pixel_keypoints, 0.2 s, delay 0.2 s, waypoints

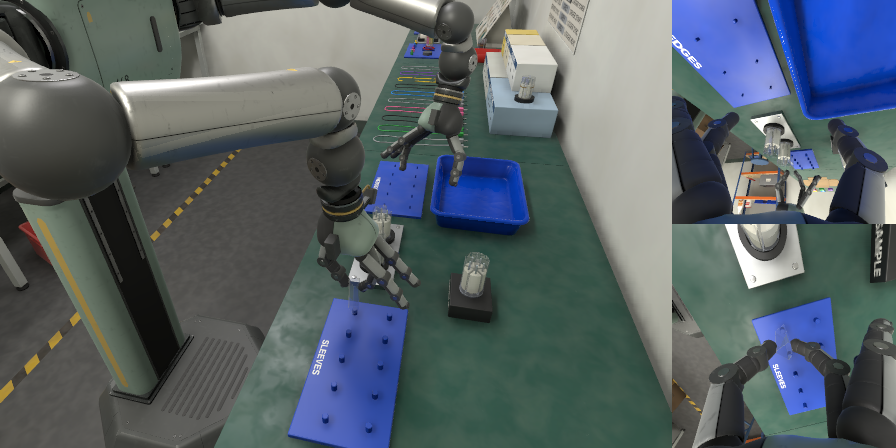R 30 94 704, 13 78 62, 90 16 -39, 14, tips 0 -17 145, 23 95 136, 0 14 147, -23 90 138. L 204 -118 953, -20 93 30, 80 33 -50, 105, tips 0 62 145, 23 -102 129, 0 -61 147, -23 -102 129. Base. Camera 568, -3 -81 -58

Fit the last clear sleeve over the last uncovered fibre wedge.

R510493491512576489522581497t500504499i500501499m500493498r500500500 L605338499617432497565408501t500500500i500500500m500499500r500500500 B500500500
